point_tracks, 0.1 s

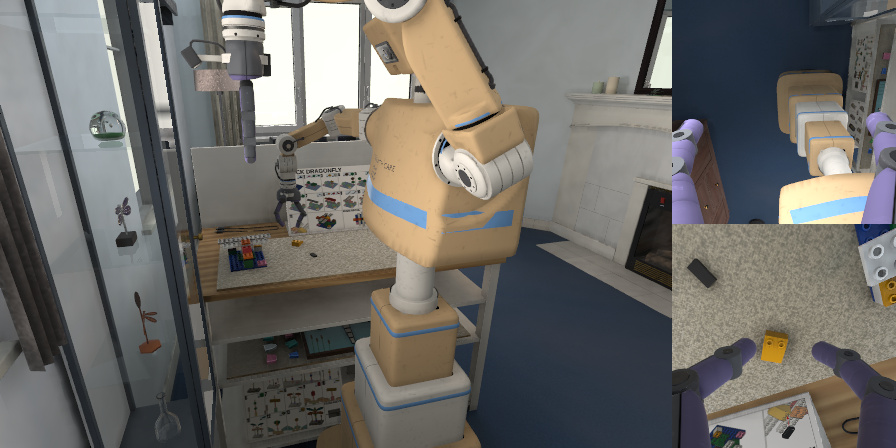R -179 -2 1483, 0 93 36, -99 -6 16, 44, tips 0 -30 146, 0 30 146. L -137 -124 599, -4 94 34, -24 -34 91, 126, tips 0 75 146, 0 -74 147. Base. Camera 641, -1 -94 -35
0: (287.7, 192.9, 1.441)
1: (297.0, 223.0, 1.478)
2: (281.1, 222.1, 1.488)
3: (0.000, -0.030, 0.146)
4: (0.000, 0.030, 0.146)
10: (244.3, 61.4, 0.557)
11: (246.7, 137.7, 0.665)
12: (249.3, 152.2, 0.532)
13: (0.000, 0.075, 0.146)
14: (0.000, -0.074, 0.147)
base: (0.000, 0.000, 0.000)

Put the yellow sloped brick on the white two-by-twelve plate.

0: (298.8, 193.2, 1.477)
1: (307.6, 223.0, 1.511)
2: (292.7, 221.5, 1.528)
3: (0.000, -0.031, 0.146)
10: (244.4, 61.2, 0.558)
11: (246.6, 137.6, 0.665)
12: (249.3, 152.0, 0.532)
